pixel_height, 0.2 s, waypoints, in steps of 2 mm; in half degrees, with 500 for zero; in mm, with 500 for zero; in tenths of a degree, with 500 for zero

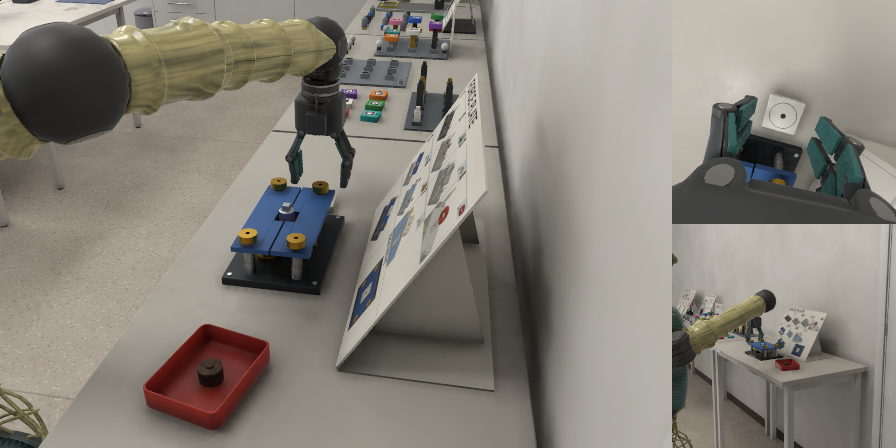R -24 474 1006, 0 100 1, 99 0 -17, 76. Base. Camera 1358, 0 50 87, 100 -1 0

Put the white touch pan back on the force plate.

R320180436500500500500 B500500500
